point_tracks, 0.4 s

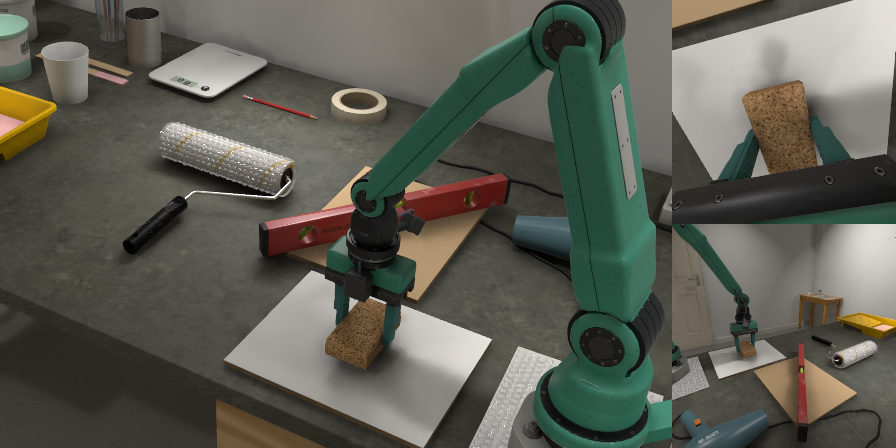R 40 140 1286, -5 82 57, 88 31 -37, 61. Camera 891, 5 -82 -57
0: (370.8, 254.7, 1.218)
1: (338.3, 314.5, 1.301)
2: (390.6, 335.2, 1.271)

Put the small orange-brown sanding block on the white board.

0: (368.4, 261.2, 1.221)
1: (339.2, 321.6, 1.302)
2: (384.9, 339.9, 1.276)
